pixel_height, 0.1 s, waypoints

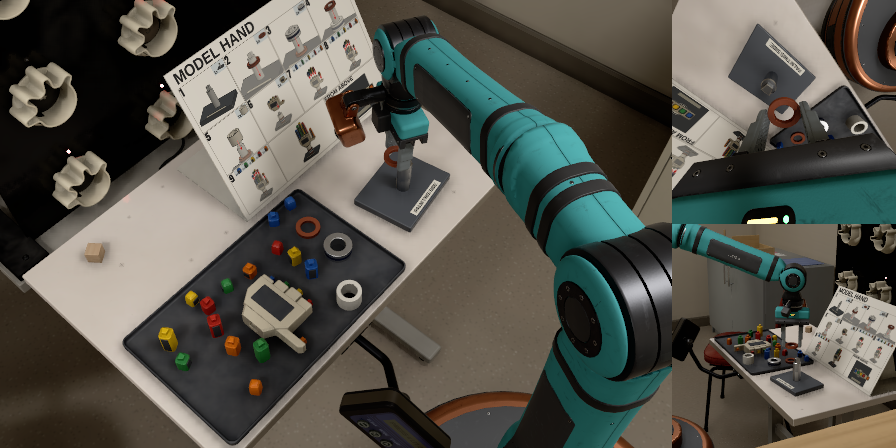R 95 947 829, 0 100 -1, 32 -1 -95, 43. Camera 1089, -1 81 58, 100 1 0

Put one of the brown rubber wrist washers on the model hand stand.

R405145132501501499492
